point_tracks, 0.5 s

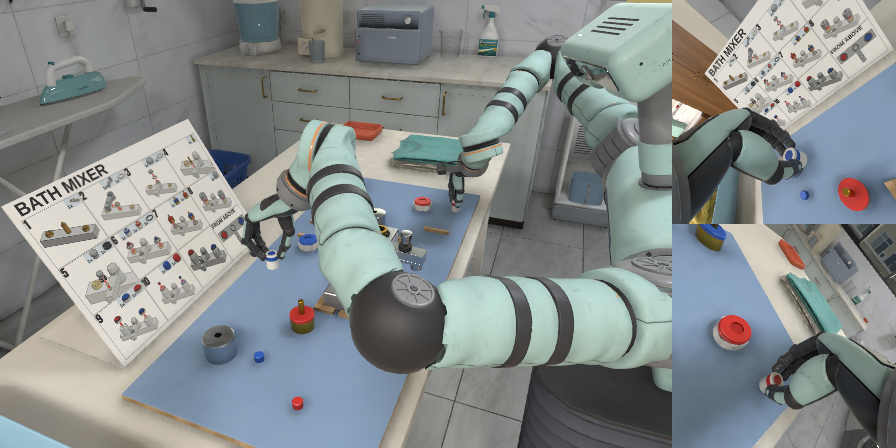R 285 -56 1182, 3 87 50, 0 -50 87, 14, tips 13 25 104, 20 52 106, 5 52 105. L -99 44 782, 3 87 50, 98 6 -17, 14, tips 13 -27 104, 20 -53 105, 6 -53 105. Base. Camera 587, -3 -87 -50
0: (460.6, 151.7, 1.122)
1: (457.0, 202.7, 1.167)
2: (454.0, 196.0, 1.197)
3: (0.013, 0.025, 0.104)
4: (0.020, 0.052, 0.106)
5: (0.005, 0.052, 0.105)
10: (263.7, 181.5, 0.722)
11: (281.9, 252.1, 0.779)
12: (261.1, 250.5, 0.784)
13: (0.013, -0.027, 0.104)
14: (0.020, -0.053, 0.105)
15: (0.006, -0.053, 0.105)
base: (0.000, 0.000, 0.000)

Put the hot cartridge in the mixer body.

0: (461.1, 145.4, 1.116)
1: (456.8, 195.5, 1.168)
2: (455.0, 191.6, 1.185)
3: (0.014, 0.033, 0.102)
4: (0.019, 0.049, 0.104)
5: (0.005, 0.047, 0.103)
10: (265.6, 181.1, 0.725)
11: (279.3, 251.1, 0.783)
12: (267.1, 250.2, 0.786)
13: (0.014, -0.037, 0.101)
14: (0.019, -0.049, 0.104)
15: (0.005, -0.047, 0.102)
